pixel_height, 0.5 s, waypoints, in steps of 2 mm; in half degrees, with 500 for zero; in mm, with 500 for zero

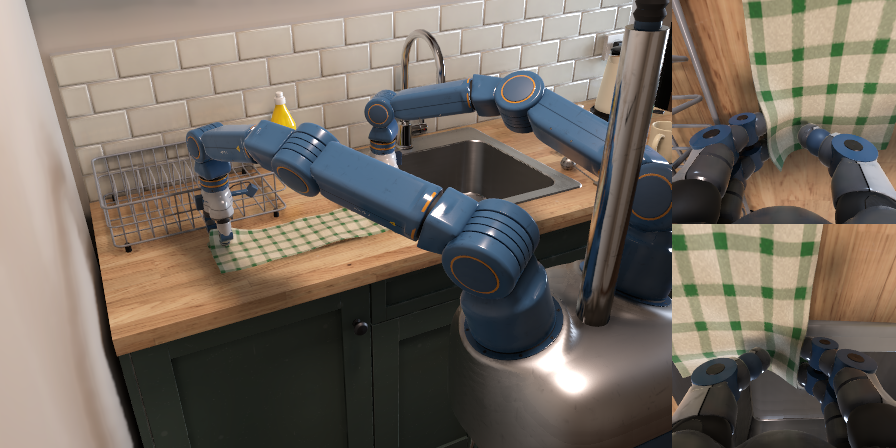R 80 657 1347, -2 100 6, -39 -6 92, 24, tips 0 -24 116, 15 22 117, -15 23 117. L -286 658 1188, -3 100 6, 39 7 -92, 25, tips 0 25 116, 15 -23 117, -15 -23 117. Camera 1604, -2 48 88, 100 5 0

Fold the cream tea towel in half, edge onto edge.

R379190475523500510501t500500500i500500500m500500500 L220229474522500510501t500500500i500499500m500499500
